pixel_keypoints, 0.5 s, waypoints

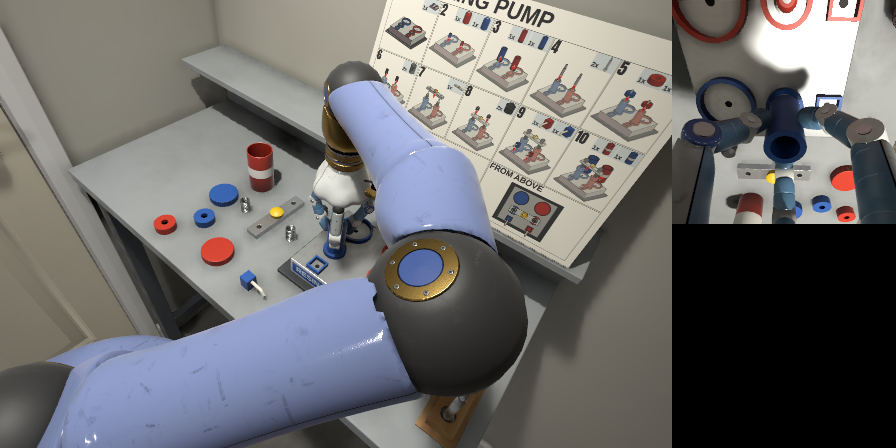R 2 10 661, -8 68 73, -93 22 -31, 26, tips 0 -20 147, 19 10 146, -18 11 146. Base. Camera 589, 8 -68 -73

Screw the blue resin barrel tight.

R507427501509511489491506513t500511495i488494495m510493495 B500500500
